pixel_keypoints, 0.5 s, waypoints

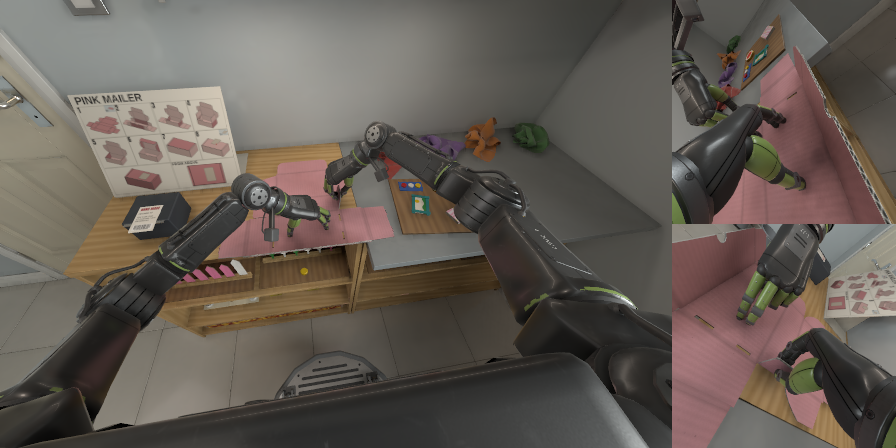R 8 -94 713, -1 50 87, -99 13 -9, 0, tips 17 41 123, 24 54 125, 8 53 122, -10 43 56, -22 41 51. L -81 14 658, -3 50 87, -95 26 -18, 93, tips 15 8 124, 24 -100 126, 6 -101 125, -10 -41 66, -21 -39 60. Base. Head -8 52. Camera 542, 0 -62 -79

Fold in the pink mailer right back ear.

R505434440505459466499460466t506530484i498492497m497481488r500500500l501500500 L469476518454516513488503515t500499500i500499500m500500500r500500499l500500499 B500500500
